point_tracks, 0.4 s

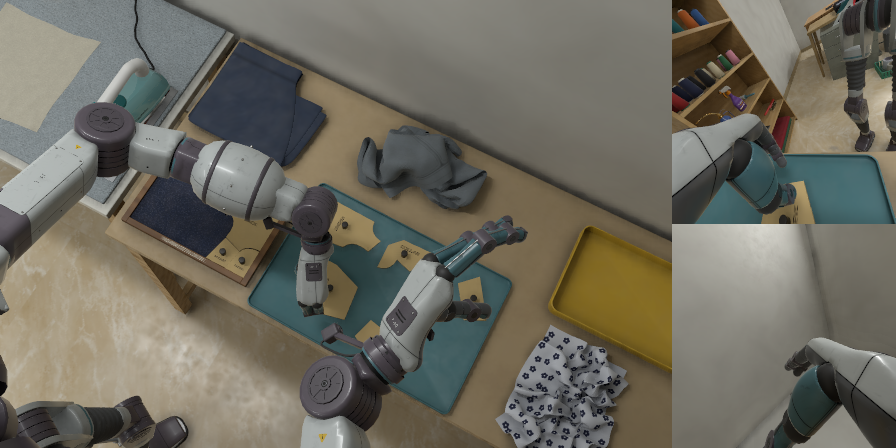R 203 63 954, 88 -22 42, 9 -78 -61, 119, tips 21 -14 152, 30 130 154, 6 130 154. L -58 164 1652, -1 36 93, -7 -93 36, 16, tips 21 -32 153, 23 -84 155, 9 -54 92. Camera 2489, 1 -36 -93
0: (413.8, 295.8, 0.904)
1: (479.5, 309.5, 0.997)
2: (503.5, 229.9, 0.911)
3: (0.021, -0.014, 0.152)
4: (0.030, 0.130, 0.154)
5: (0.006, 0.130, 0.154)
10: (307.9, 280.7, 1.540)
11: (308.8, 288.4, 1.658)
12: (309.7, 303.8, 1.645)
13: (0.021, -0.032, 0.153)
14: (0.023, -0.084, 0.155)
15: (0.009, -0.054, 0.092)

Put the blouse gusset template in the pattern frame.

0: (414.7, 296.4, 0.905)
1: (480.1, 309.9, 0.998)
2: (504.1, 230.4, 0.913)
3: (0.021, -0.013, 0.152)
5: (0.006, 0.130, 0.155)
10: (356.9, 311.2, 1.522)
11: (357.6, 316.8, 1.640)
12: (352.3, 331.9, 1.628)
14: (0.023, -0.083, 0.155)
